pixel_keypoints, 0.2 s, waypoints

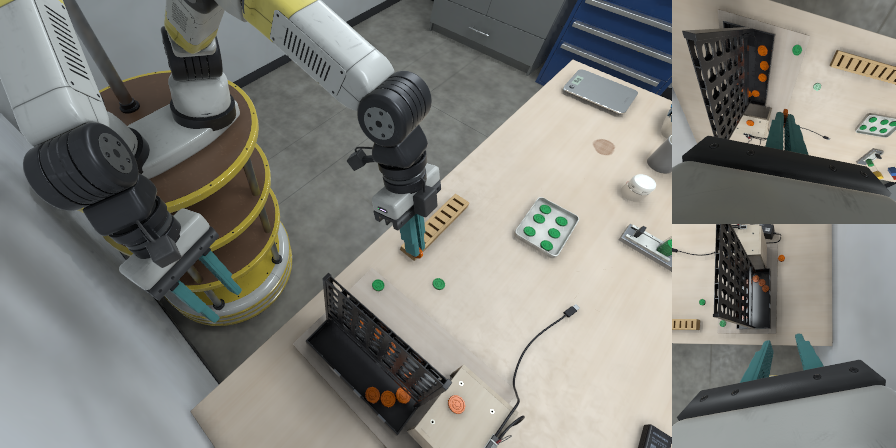R -177 117 541, 33 67 66, -53 71 -46, 40. L 140 38 627, 25 71 65, 70 -60 39, 5. Camera 840, -1 -55 -84

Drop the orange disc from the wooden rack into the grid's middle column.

R335539500 L561469417575544427567555429
